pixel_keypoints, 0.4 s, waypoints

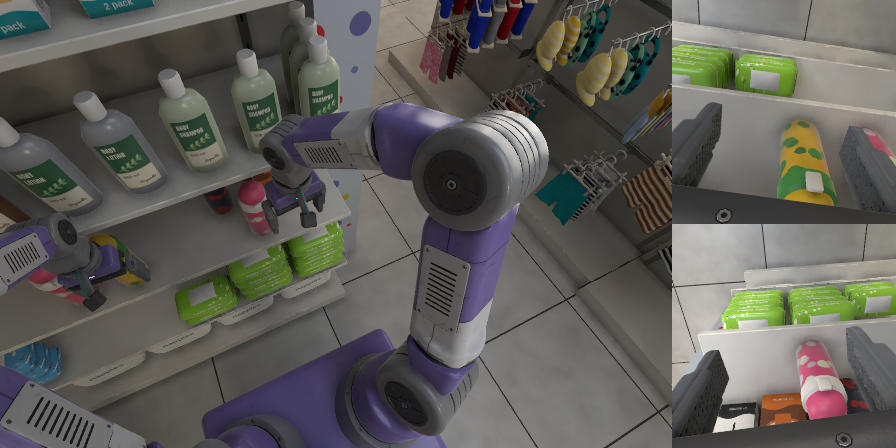R -84 -19 729, -5 46 88, -85 44 -28, 94. L -458 125 735, -2 46 89, -92 33 -19, 94. Camera 915, 0 -50 -86

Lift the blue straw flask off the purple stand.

R454477546463485552429538529 L275572541279590554331573540
